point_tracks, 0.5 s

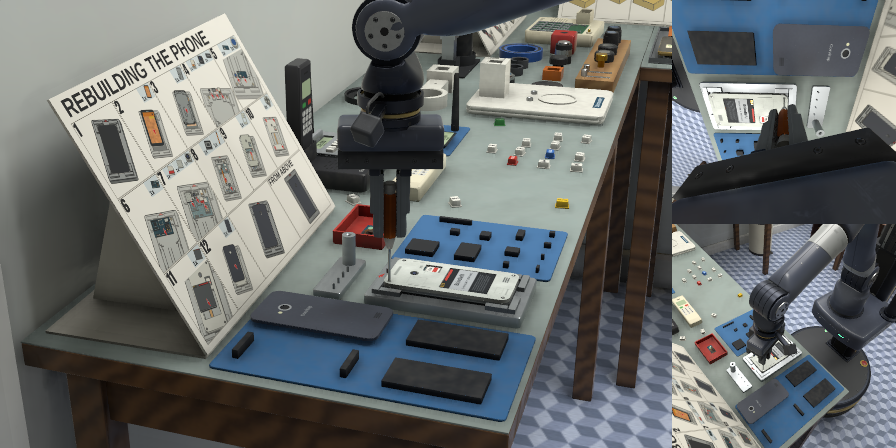R 59 1 1131, 1 92 40, -100 0 4, 13. Base. Camera 537, -2 -92 -39
0: (389.5, 119.5, 1.083)
1: (403.9, 223.6, 1.130)
2: (373.6, 223.6, 1.131)
base: (0.000, 0.000, 0.000)

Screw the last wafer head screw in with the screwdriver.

0: (387.8, 120.8, 1.085)
1: (391.4, 228.0, 1.124)
2: (383.4, 221.4, 1.141)
